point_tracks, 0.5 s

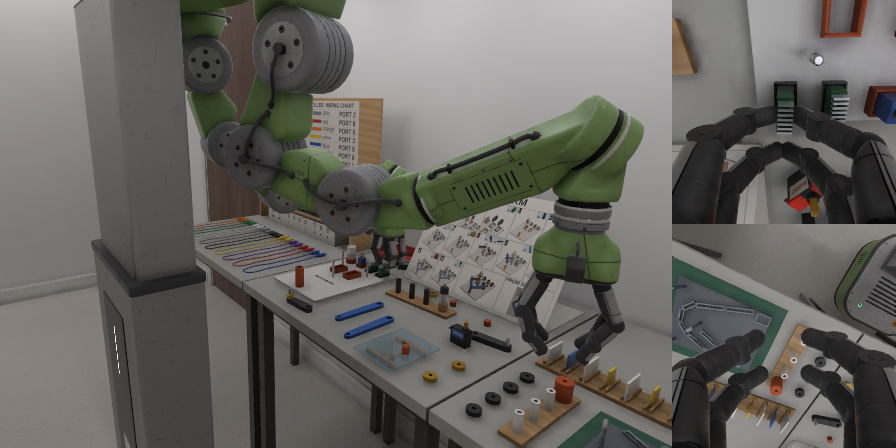R 284 148 577, -1 97 26, -90 -12 42, 30, tips 18 -23 146, 18 23 147, -18 23 147, -18 -23 147. L 150 116 1309, 3 96 29, -58 -22 79, 7, tips 19 12 144, 18 -11 144, -18 -6 145, -18 4 145. Base. Camera 480, 2 -97 -25
0: (574.9, 250.2, 0.546)
1: (583.2, 345.7, 0.567)
2: (539.4, 336.5, 0.588)
3: (0.018, -0.023, 0.146)
4: (0.018, 0.023, 0.147)
5: (-0.018, 0.023, 0.147)
6: (-0.018, -0.023, 0.147)
10: (387.9, 223.4, 1.275)
11: (384.5, 262.3, 1.320)
12: (390.8, 265.0, 1.299)
13: (0.019, 0.012, 0.144)
14: (0.018, -0.011, 0.144)
15: (-0.018, -0.006, 0.145)
16: (-0.018, 0.004, 0.145)
base: (0.000, 0.000, 0.000)

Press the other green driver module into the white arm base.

0: (576.4, 249.9, 0.549)
1: (584.6, 345.0, 0.569)
2: (540.9, 335.9, 0.590)
10: (387.5, 222.4, 1.274)
11: (384.9, 261.7, 1.316)
12: (389.6, 263.7, 1.301)
13: (0.019, -0.011, 0.132)
14: (0.018, 0.022, 0.126)
15: (-0.018, 0.027, 0.123)
16: (-0.018, -0.029, 0.122)
